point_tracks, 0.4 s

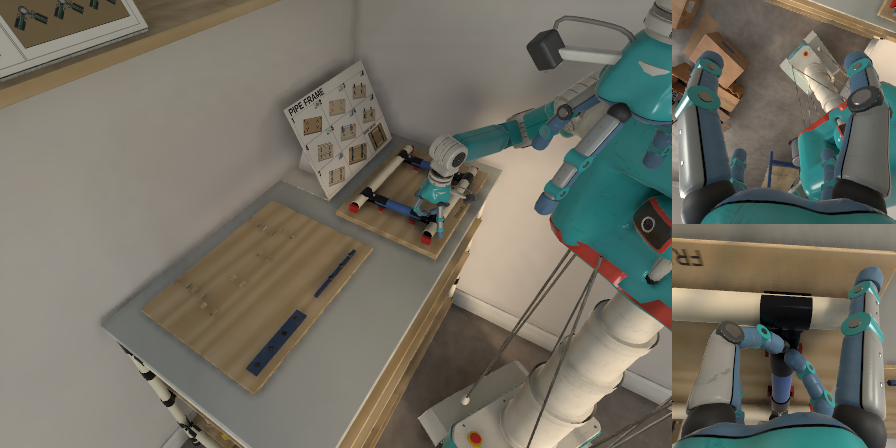R 257 -27 1115, -6 69 73, -97 14 -21, 6, tips 0 -10 111, 81 0 120, 0 10 111, -81 0 119. L 247 -41 366, 0 72 70, -45 -62 64, 126, tips 0 73 123, 73 0 123, 0 -73 123, -73 0 123. Base. Camera 1616, 0 -72 -70
0: (437.7, 180.7, 1.028)
1: (431.4, 212.8, 1.118)
2: (422.7, 214.1, 1.112)
3: (0.000, -0.010, 0.111)
4: (0.081, 0.000, 0.120)
5: (0.000, 0.010, 0.111)
6: (-0.081, 0.000, 0.119)
10: (682.6, 43.4, 0.283)
11: (540.9, 139.1, 0.413)
12: (683.6, 228.0, 0.320)
13: (0.000, 0.073, 0.123)
14: (0.073, 0.000, 0.123)
15: (0.000, -0.073, 0.123)
16: (-0.073, 0.000, 0.123)
base: (0.000, 0.000, 0.000)

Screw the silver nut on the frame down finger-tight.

0: (437.9, 179.6, 1.026)
1: (428.0, 210.3, 1.119)
2: (426.4, 214.9, 1.106)
3: (0.000, -0.003, 0.106)
4: (0.085, 0.000, 0.117)
5: (0.000, -0.001, 0.102)
6: (-0.076, 0.000, 0.122)
10: (683.2, 43.5, 0.282)
11: (541.3, 139.1, 0.413)
12: (684.0, 228.0, 0.320)
